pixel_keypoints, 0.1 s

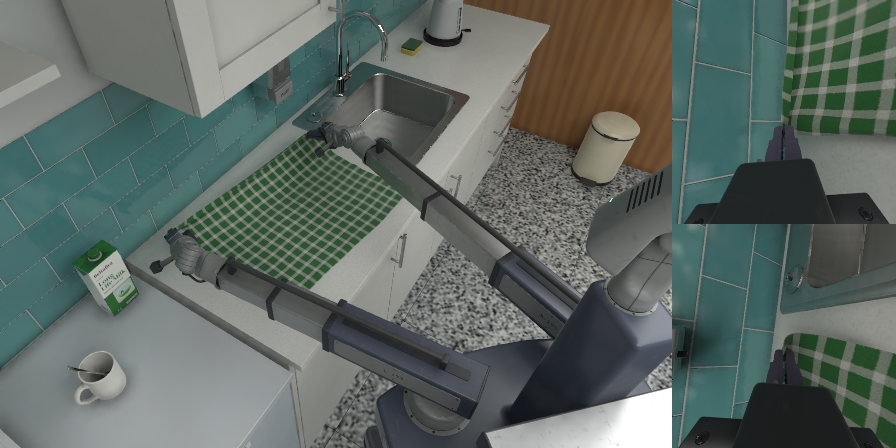R -83 -308 1700, -56 -18 81, 45 76 47, 2. L -460 27 1394, -46 -23 86, 51 72 47, 2. Camera 1123, 0 -67 -74

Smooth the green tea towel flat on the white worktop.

R494357487474353490475357487 L342520484336506484333501486
